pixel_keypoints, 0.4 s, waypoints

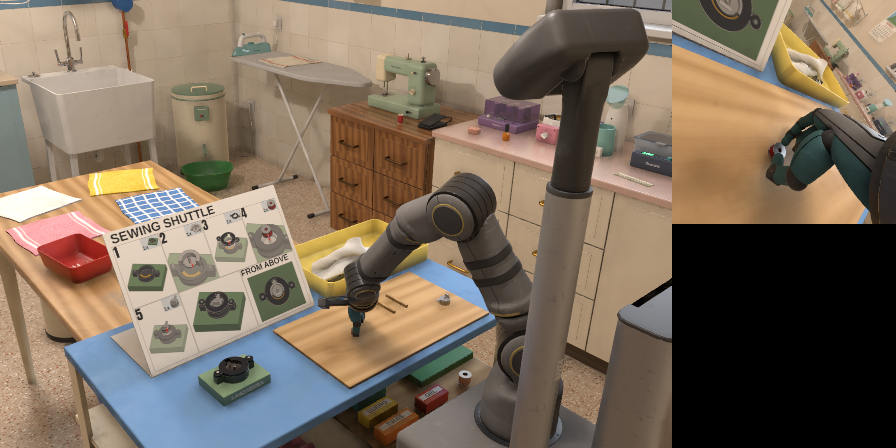R 45 234 1471, 0 91 41, 8 -41 91, 7, tips 15 24 91, 15 52 92, 5 36 57. Base. Camera 833, 0 -91 -41

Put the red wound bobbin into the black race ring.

R520575494518651497519643492t500507497i501493497m500500496 B500500500
